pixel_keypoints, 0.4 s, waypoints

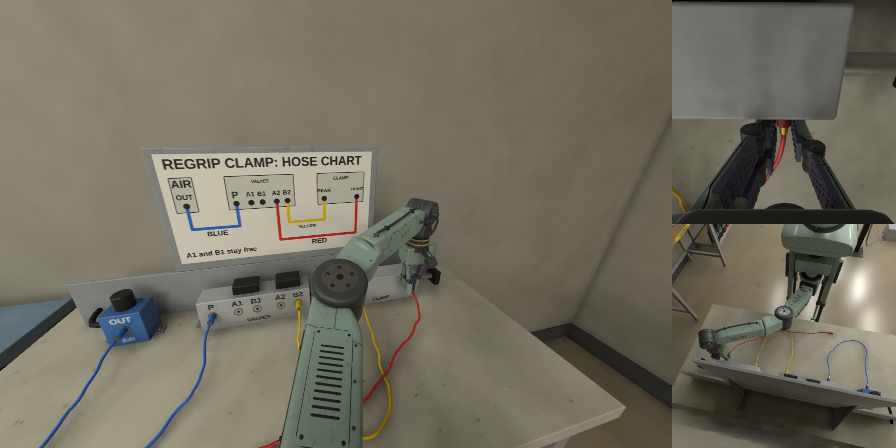R 236 196 706, 0 94 35, 97 -8 22, 15. Base. Camera 499, 0 -93 -35

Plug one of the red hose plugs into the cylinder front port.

R578541497566593496581590500 B500500500
